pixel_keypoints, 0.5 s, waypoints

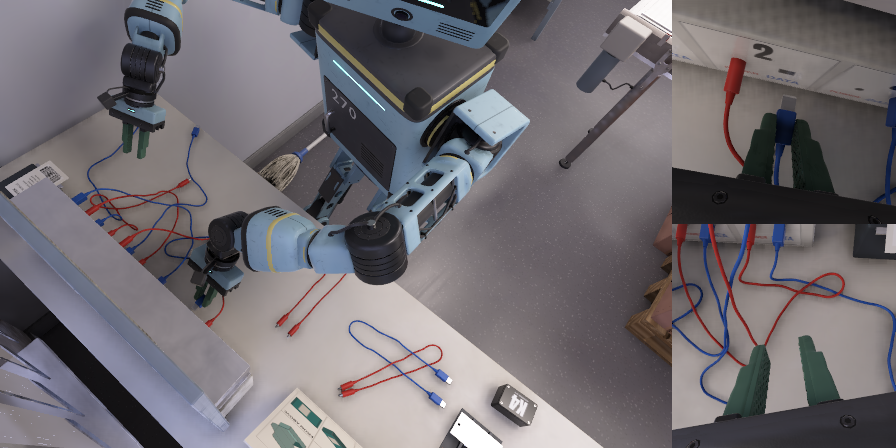R -485 -177 1014, -31 82 48, -92 -38 5, 27. L -300 167 953, -44 73 52, -77 -61 21, 15. Base. Camera 1008, 15 -49 -86

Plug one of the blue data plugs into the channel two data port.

R303318500 L382558501363608499370616502 B500500500
